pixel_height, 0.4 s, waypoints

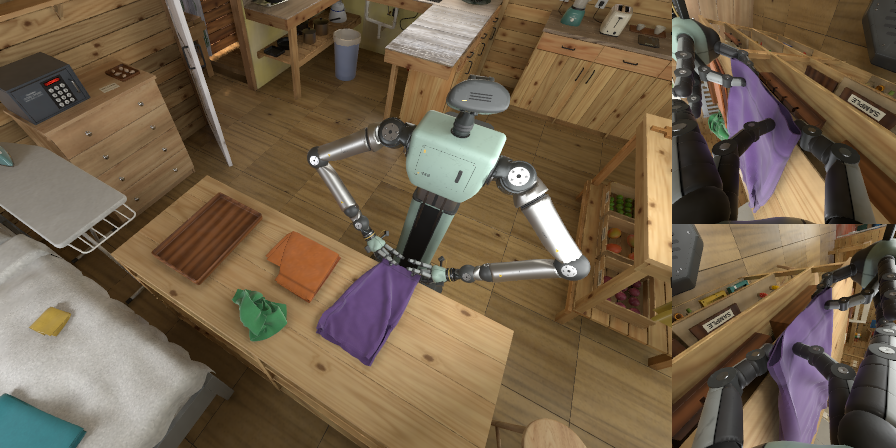R 274 1303 753, 57 57 -59, 40 -82 -41, 18, tips 0 -18 145, 23 100 132, 0 17 146, -23 99 132. L 398 1301 680, -79 57 23, 55 82 -16, 18, tips 0 18 145, 23 -101 130, 0 -18 147, -23 -102 129. Base. Camera 1312, 2 80 60, 100 -2 0

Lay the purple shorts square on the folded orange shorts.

R387262009500500500482t500509500i500504497m500493500r500503497 L415276011500500500485t500491500i500499499m500507500r500500500 B500500500
